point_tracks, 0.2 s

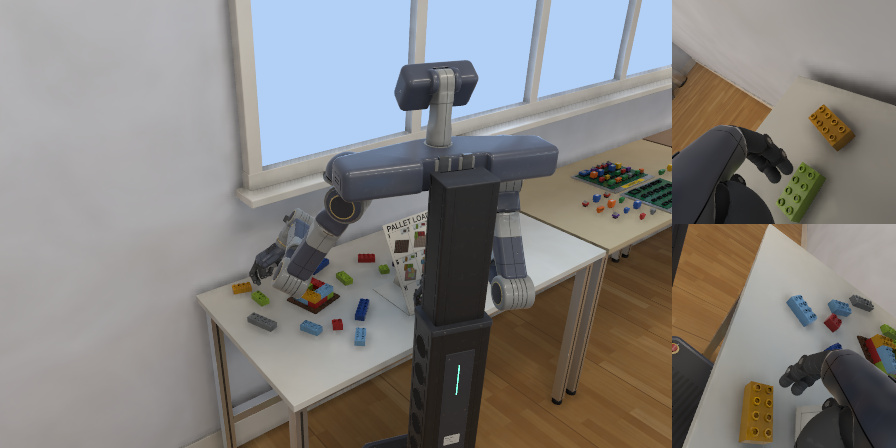R 310 249 1866, 1 89 46, -94 17 -30, 82, tips 15 -1 124, 23 95 125, 6 95 125, -10 40 66, -22 39 60. L -224 183 1980, 1 89 45, 98 -11 19, 52, tips 15 -14 125, 24 -80 125, 7 -80 126, -10 -40 66, -21 -39 59. Base. Camera 1917, -1 -89 -46
0: (436.6, 270.0, 1.811)
1: (448.3, 299.3, 1.881)
2: (419.5, 306.0, 1.851)
3: (0.015, -0.001, 0.124)
4: (0.023, 0.095, 0.125)
5: (0.006, 0.095, 0.125)
6: (-0.010, 0.040, 0.066)
7: (-0.022, 0.039, 0.060)
10: (265.2, 246.4, 1.926)
11: (278.3, 276.5, 1.987)
12: (256.8, 279.3, 1.973)
13: (0.015, -0.014, 0.125)
14: (0.024, -0.080, 0.125)
15: (0.007, -0.080, 0.126)
16: (-0.010, -0.040, 0.066)
17: (-0.021, -0.039, 0.059)
base: (0.000, 0.000, 0.000)

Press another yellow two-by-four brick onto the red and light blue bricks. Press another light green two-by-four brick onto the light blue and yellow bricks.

0: (432.4, 272.7, 1.806)
1: (442.2, 300.3, 1.885)
2: (417.2, 310.7, 1.836)
3: (0.015, -0.002, 0.124)
5: (0.006, 0.096, 0.125)
10: (259.0, 250.9, 1.923)
11: (271.6, 279.6, 1.991)
12: (251.3, 285.2, 1.962)
13: (0.016, -0.014, 0.125)
17: (-0.021, -0.039, 0.060)
